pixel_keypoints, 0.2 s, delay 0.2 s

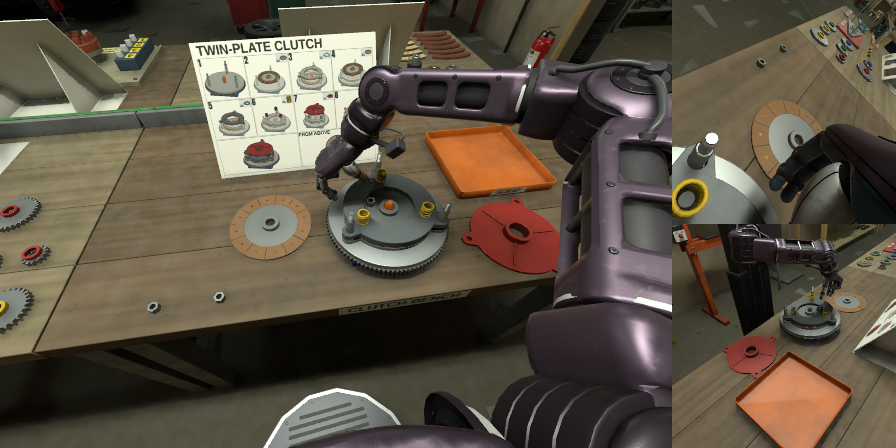R 7 -61 533, 15 59 80, -97 23 2, 62, tips 6 -25 95, 18 50 105, 3 49 105, -8 34 55, -18 33 50. Base. Head -13 52. Camera 1341, 0 -62 -79

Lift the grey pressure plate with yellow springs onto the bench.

R491398530526458520484476527t500500500i500500500m500500500r500500499l501500500 B500500500
